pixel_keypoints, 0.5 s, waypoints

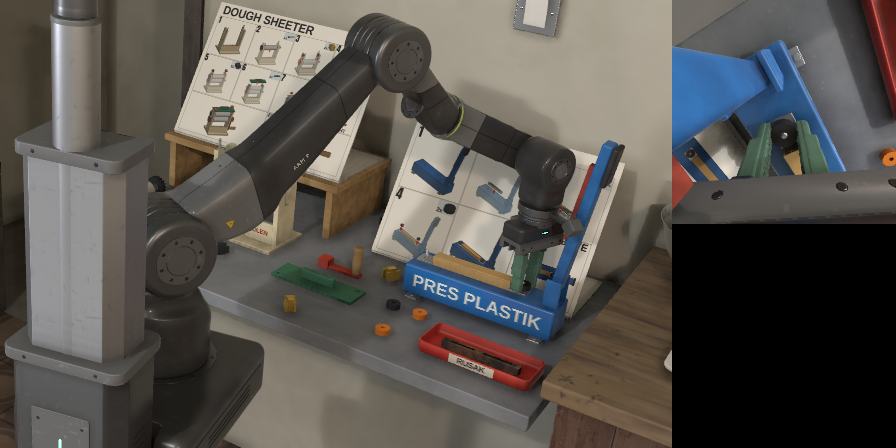R 331 103 1786, -10 91 41, -80 17 -57, 24. Base. Camera 866, 10 -91 -40

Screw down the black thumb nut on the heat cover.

R697493499698582500674589498 B500500500
